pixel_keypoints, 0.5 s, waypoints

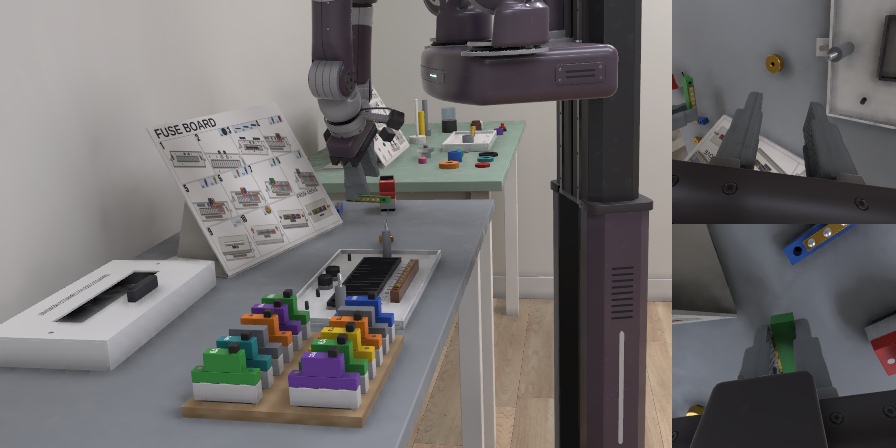R 42 -65 1921, 0 99 11, 48 -10 87, 20. L 53 -81 1571, 27 69 67, -40 71 -58, 37. Base. Camera 427, -6 -97 -22

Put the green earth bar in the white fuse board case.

R531384474523463457526467449 L512374556526453561534418558 B500500500
